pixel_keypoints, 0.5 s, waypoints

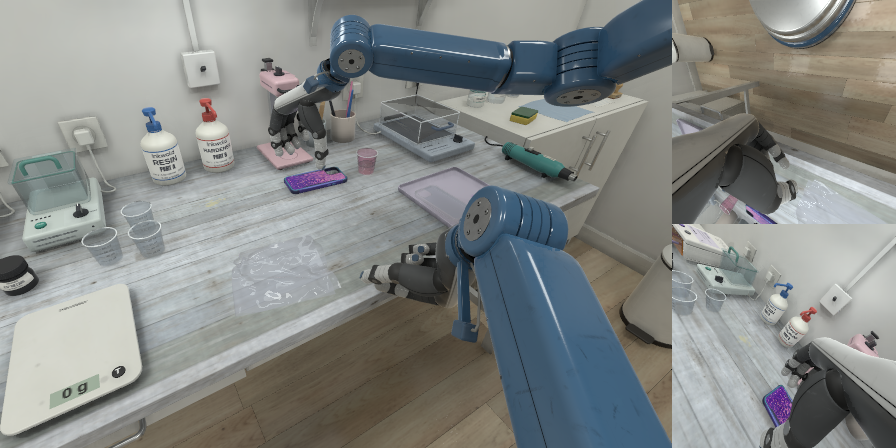R -86 -166 847, -1 79 61, -81 -36 47, 91, tips 21 6 177, 30 127 178, 7 109 175, -17 108 169, -33 93 152. L 74 99 617, -76 9 64, -61 -43 -67, 9, tips 22 -44 176, 22 -88 178, 9 -62 105, -14 -57 94, -30 -56 85. Camera 507, 0 -80 -61

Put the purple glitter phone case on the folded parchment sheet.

R473342625485423598468392633t500496500i500504500m498522503r498524503l493541501 L607586500538581503545587497t500500500i500500500m500500500r500500499l500500500
